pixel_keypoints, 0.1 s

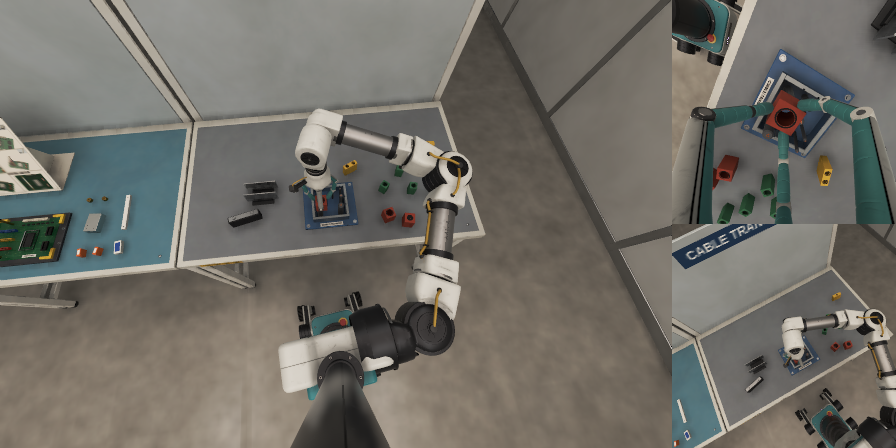R -53 -81 892, 1 37 93, -10 -93 37, 39, tips 0 -22 199, 24 13 199, -24 13 199. Base. Camera 944, 0 -36 -93

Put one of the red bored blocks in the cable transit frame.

R480439503482473506481457500t500501500i489497498m511498498 B500500500
